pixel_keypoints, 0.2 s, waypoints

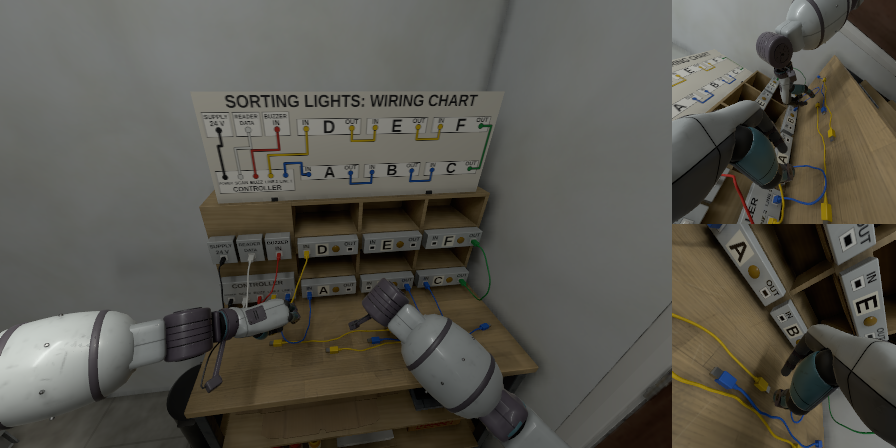R 189 295 777, 46 75 48, -6 -51 86, 14, tips 21 34 153, 23 82 155, 9 54 93. L -137 270 668, 16 46 87, -86 50 -10, 11, tips 22 -36 153, 24 -80 155, 9 -55 93. Base. Head 0 29. Camera 695, 0 -88 -48

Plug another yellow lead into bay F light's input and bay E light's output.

R542608508558646513555637503t500500500i500500500m500500500 L430638499t500500500i500500500m500500500 B500500500
